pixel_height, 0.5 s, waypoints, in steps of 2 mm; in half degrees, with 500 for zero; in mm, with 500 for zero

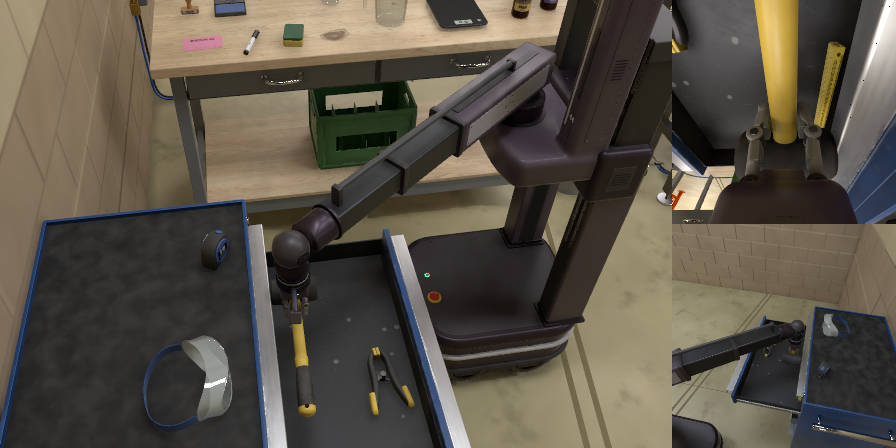R -83 1131 844, 1 100 -1, -99 1 -14, 22. Camera 2041, 0 72 70, 100 0 0

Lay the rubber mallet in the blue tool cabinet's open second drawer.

R314307455500500501478
